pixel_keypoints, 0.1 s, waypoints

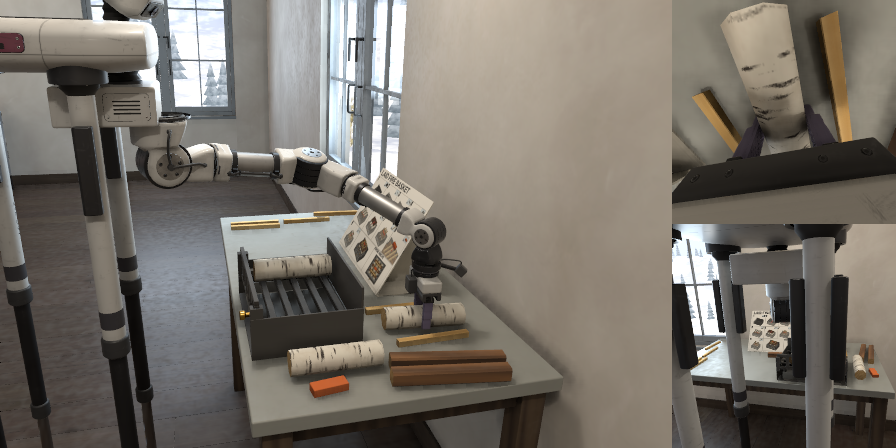R 213 232 1331, -2 95 32, 16 32 -93, 52. Base. Camera 1424, 2 -95 -32

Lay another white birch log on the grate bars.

R588544490580604486588620494 B500501500
